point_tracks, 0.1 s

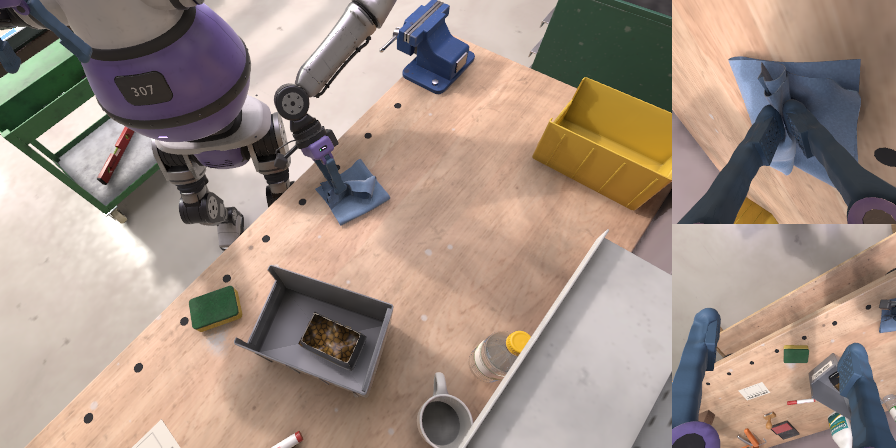R -432 -250 592, 11 45 88, 99 -11 -7, 100. L 4 -84 891, 45 78 43, -38 -26 89, 2. Camera 783, -11 -45 -89
0: (-28.8, -25.1, 0.486)
1: (8.2, 61.2, 0.597)
2: (83.6, 50.0, 0.588)
10: (311.4, 139.2, 0.840)
11: (335.1, 184.9, 0.901)
12: (338.9, 186.6, 0.882)

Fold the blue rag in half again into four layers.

0: (-28.8, -25.0, 0.486)
1: (8.2, 61.2, 0.597)
2: (83.6, 50.1, 0.588)
10: (311.7, 138.8, 0.841)
11: (334.3, 184.1, 0.907)
12: (340.4, 186.8, 0.876)
